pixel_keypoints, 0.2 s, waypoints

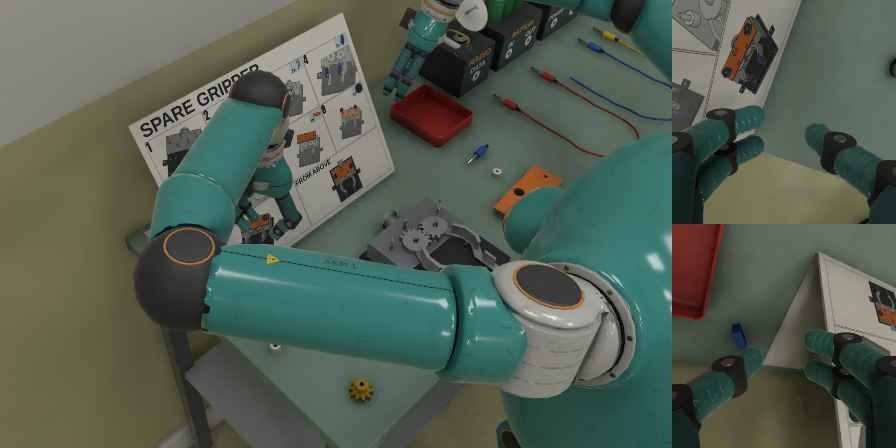R 110 -246 1255, -38 70 61, -29 54 -79, 28, tips 0 -23 146, 12 22 147, -12 22 147. L -108 1 1030, -7 64 76, 89 39 -25, 27, tips 0 23 145, 12 -21 147, -12 -21 147. Base. Camera 915, 3 -66 -75

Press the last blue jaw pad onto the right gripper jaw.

R581210517554288514548303518t500501500i500500500m500499500 L425414500441510499411490501t500500500i500500500m500499500 B500500500
